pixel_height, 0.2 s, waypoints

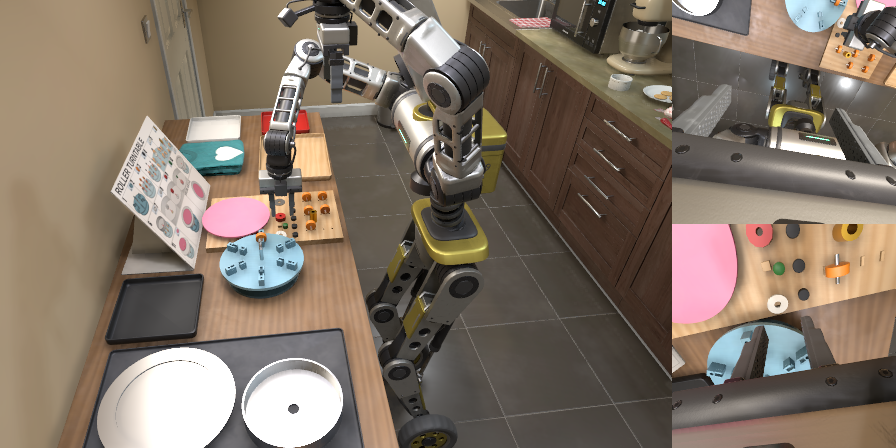R -146 806 1125, -1 100 0, 99 1 12, 38. L -6 373 946, 0 100 0, -13 0 99, 110. Base. Camera 921, 0 60 80, 100 0 0

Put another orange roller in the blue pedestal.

R294203116500500499500 L331083548 B500500500
